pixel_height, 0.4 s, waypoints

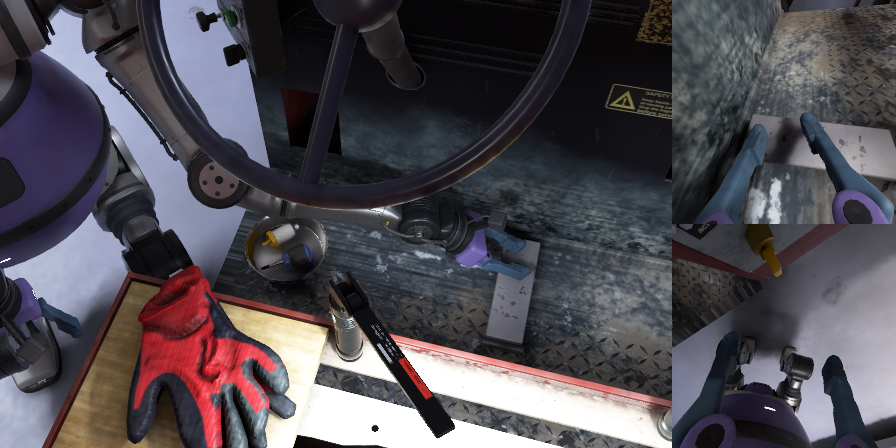R -459 932 429, 0 100 0, -88 0 -48, 100. L 246 1152 672, 82 57 -6, 0 -11 -99, 41. Camera 1217, -5 84 55, 100 5 0

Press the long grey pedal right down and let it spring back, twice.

R033346284500500500500 L505273016499500504501
